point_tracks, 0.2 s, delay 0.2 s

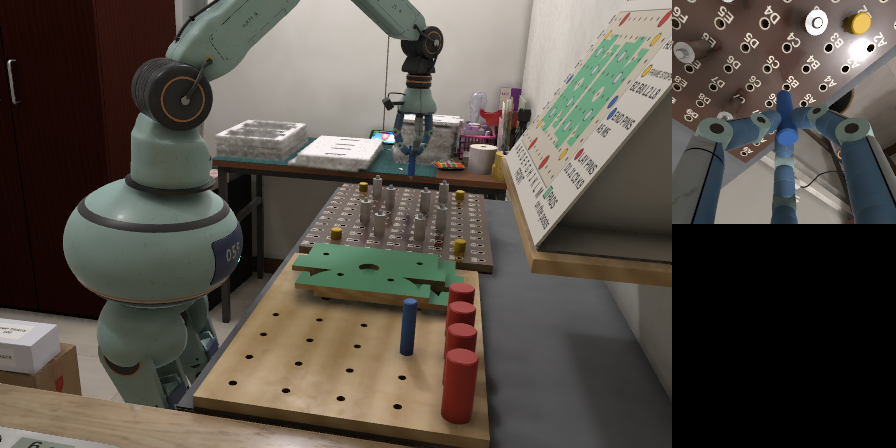R 187 -179 1471, -4 95 31, -7 -32 95, 11, tips 0 -11 145, 13 8 146, -11 7 146. Base. Camera 1311, 3 -95 -32
0: (416.4, 98.9, 1.434)
1: (413.6, 150.4, 1.457)
2: (411.2, 147.8, 1.486)
3: (0.000, -0.011, 0.145)
4: (0.013, 0.008, 0.146)
5: (-0.011, 0.007, 0.146)
base: (0.000, 0.000, 0.000)

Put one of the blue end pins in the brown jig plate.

0: (417.7, 107.0, 1.483)
1: (415.7, 157.3, 1.499)
2: (412.1, 153.3, 1.543)
3: (0.000, 0.015, 0.128)
4: (-0.020, -0.014, 0.115)
5: (0.023, -0.010, 0.116)
